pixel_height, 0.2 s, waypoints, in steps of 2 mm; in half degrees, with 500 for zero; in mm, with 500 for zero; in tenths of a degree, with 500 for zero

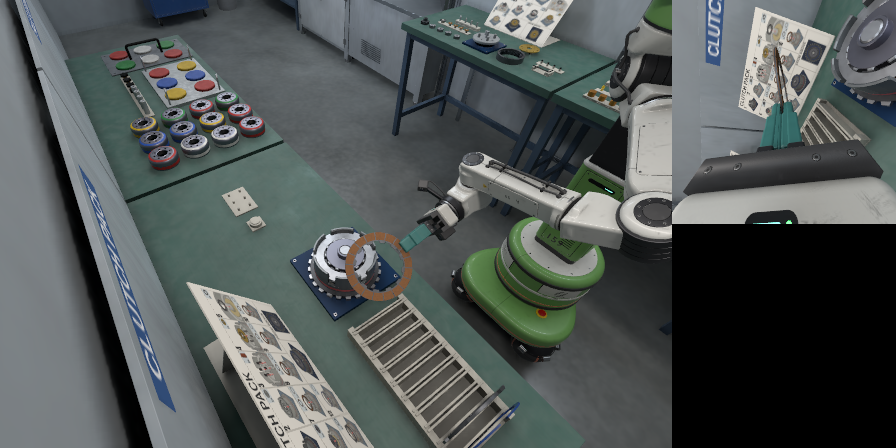R 166 645 501, -79 26 -55, -11 83 54, 3. Base. Camera 1721, 1 75 66, 100 -1 0

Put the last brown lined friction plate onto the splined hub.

R391233532482505494497 B500500500
